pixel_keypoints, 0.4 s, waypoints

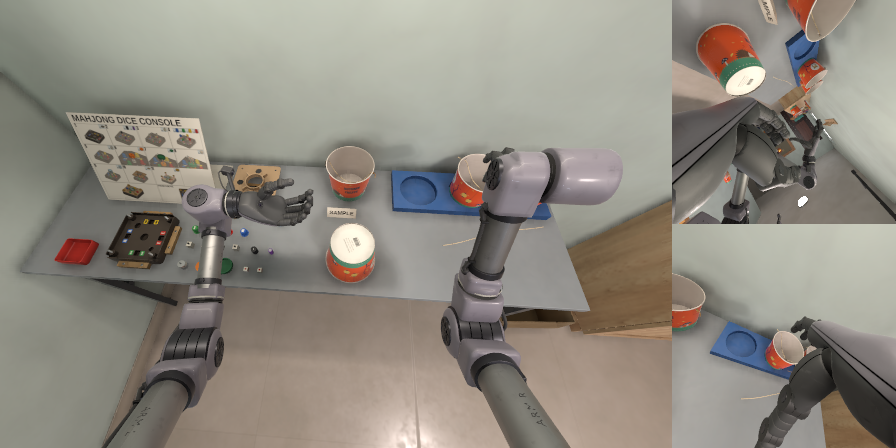R 330 -64 554, 0 46 89, 32 -84 44, 96, tips 15 -38 107, 29 132 104, 5 134 105, -19 133 102, -45 123 84. L -82 -75 554, 80 -29 -53, -61 -38 -70, 44, tips 15 -18 124, 23 -76 125, 5 -76 125, -13 -76 121, -34 -77 110. Base. Head 0 62. Camera 1596, 0 -47 -88

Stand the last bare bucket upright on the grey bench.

R683398500t500500500i500500500m500500500r500500500l499502497 L427474500t500500500i500500500m500500500r500501500l500500500 B492616485
